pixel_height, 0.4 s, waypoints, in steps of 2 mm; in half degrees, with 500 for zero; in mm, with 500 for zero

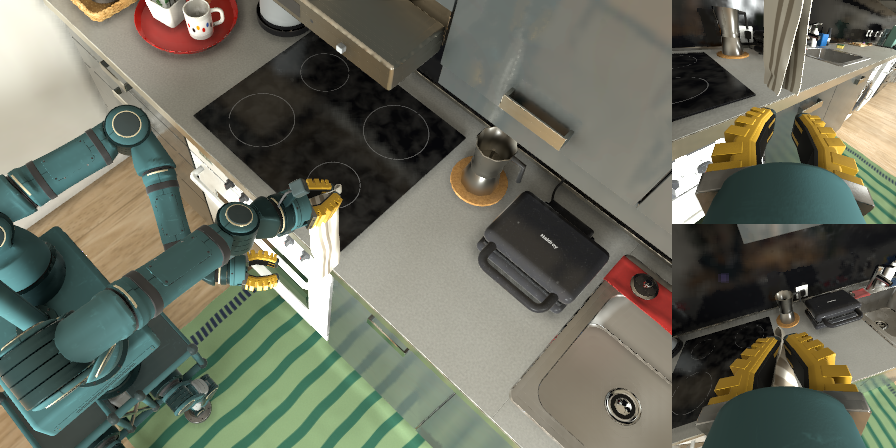R 19 941 528, 79 34 51, 55 0 -84, 0. L -101 1265 513, 99 14 5, 4 7 -100, 21. Camera 2226, 3 89 45, 100 -3 0

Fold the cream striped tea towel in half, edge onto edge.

R328195642500500500501 L272270481500500500498
